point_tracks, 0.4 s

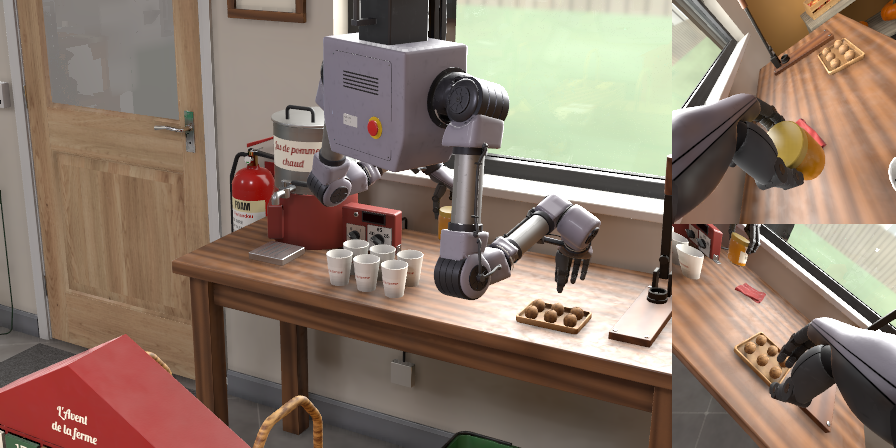R 527 137 2393, -7 90 43, 25 -40 88, 32, tips 15 23 124, 23 70 125, 5 70 125, -13 71 121, -33 71 109. L 322 -22 2831, 1 95 32, -96 -8 27, 60, tips 15 -7 124, 24 -83 125, 5 -81 125, -12 -43 56, -28 -40 51. Base. Camera 1850, -1 -95 -32
0: (568.2, 235.6, 2.341)
1: (559.1, 286.4, 2.371)
2: (560.3, 276.4, 2.416)
3: (0.015, 0.023, 0.124)
4: (0.023, 0.070, 0.125)
5: (0.005, 0.070, 0.125)
6: (-0.013, 0.071, 0.121)
7: (-0.033, 0.071, 0.109)
10: (452.1, 173.3, 2.793)
11: (436.8, 213.9, 2.842)
12: (465.4, 216.1, 2.820)
13: (0.015, -0.007, 0.124)
14: (0.024, -0.083, 0.125)
15: (0.005, -0.081, 0.125)
16: (-0.012, -0.043, 0.056)
17: (-0.028, -0.040, 0.051)
base: (0.000, 0.000, 0.000)

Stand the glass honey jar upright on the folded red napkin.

0: (568.2, 235.5, 2.342)
1: (559.0, 286.3, 2.371)
2: (560.2, 276.2, 2.417)
3: (0.015, 0.024, 0.124)
4: (0.022, 0.070, 0.125)
6: (-0.012, 0.070, 0.121)
10: (480.8, 186.1, 2.809)
11: (467.6, 226.7, 2.854)
12: (491.2, 227.9, 2.842)
13: (0.019, -0.049, 0.115)
14: (0.022, -0.062, 0.122)
15: (0.005, -0.061, 0.120)
16: (-0.012, -0.042, 0.056)
